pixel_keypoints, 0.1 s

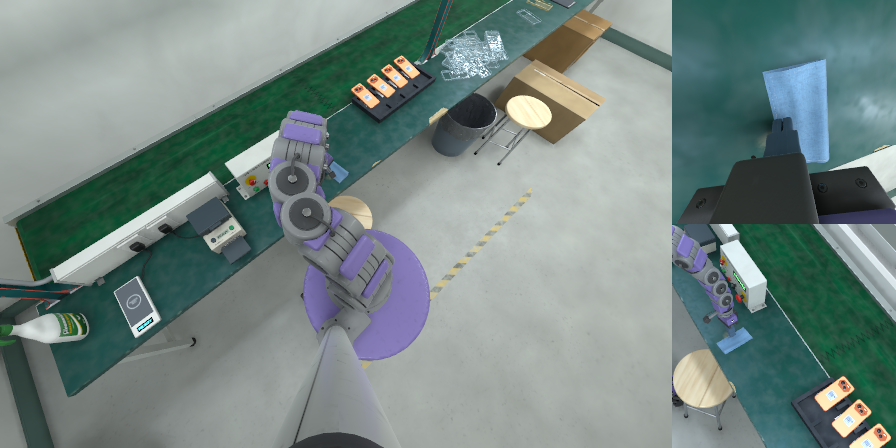R -39 -260 1098, 23 11 97, 63 -78 -6, 0. Camera 1697, 0 -36 -93

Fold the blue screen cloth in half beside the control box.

R484406500489424500493414499
